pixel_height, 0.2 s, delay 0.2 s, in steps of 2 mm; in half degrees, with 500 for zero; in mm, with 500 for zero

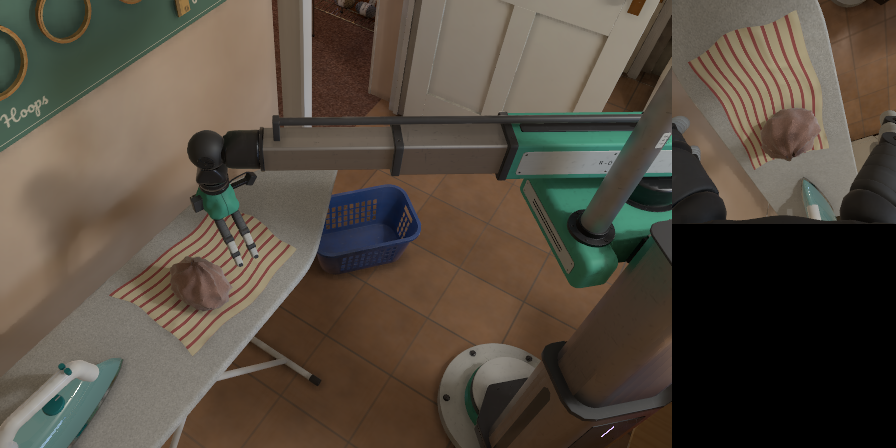R -214 998 753, 0 100 0, 59 0 -81, 126, tips 18 -101 128, 18 103 128, -18 103 128, -18 -103 128. Camera 2054, 3 79 61, 100 -3 0

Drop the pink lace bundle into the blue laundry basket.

R197246528500500500500t500500500i500499500m500499500r500501500
